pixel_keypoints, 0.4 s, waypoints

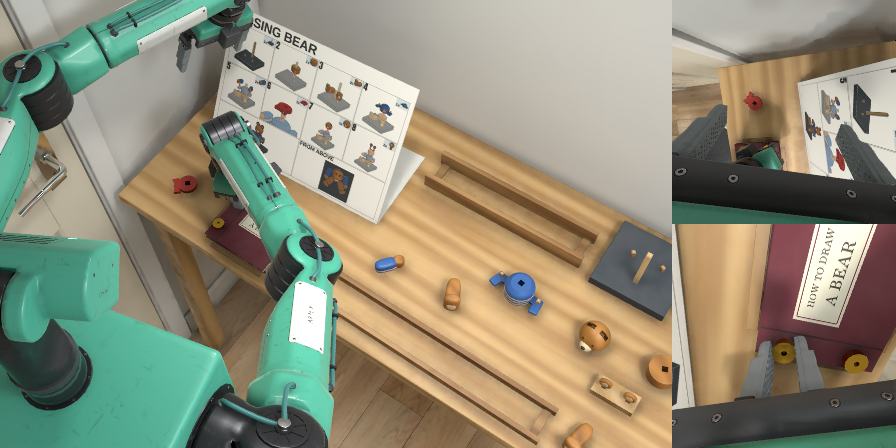R -192 -54 1784, 5 52 86, -25 84 -49, 21. L -234 -316 1643, -29 43 85, 78 -41 48, 110. Base. Camera 1522, -4 -51 -86

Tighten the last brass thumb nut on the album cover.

R396407501413455496396463505 L386184500 B500500500
